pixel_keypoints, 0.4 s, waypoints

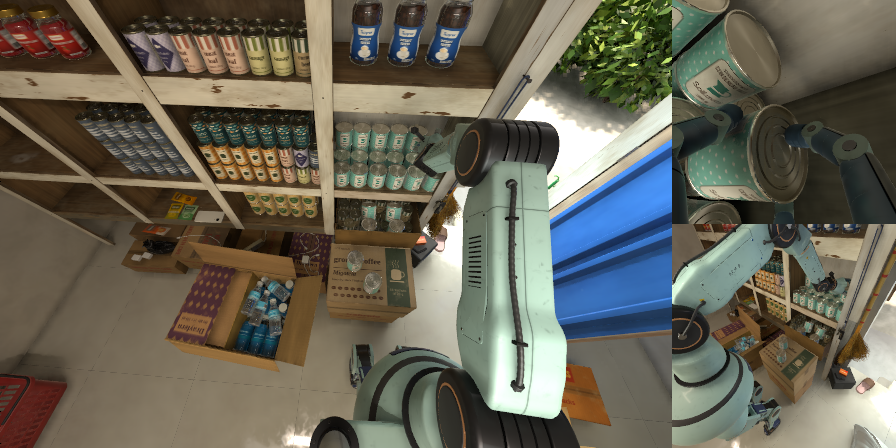R 380 -325 870, 37 -53 76, 86 -11 -50, 54, tips 0 -45 146, 8 5 145, -43 25 146. Base. Camera 1079, 0 -52 -85

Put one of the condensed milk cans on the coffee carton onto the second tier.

R597384515590375509606368518t499528492i487492492m533475486 B500500500
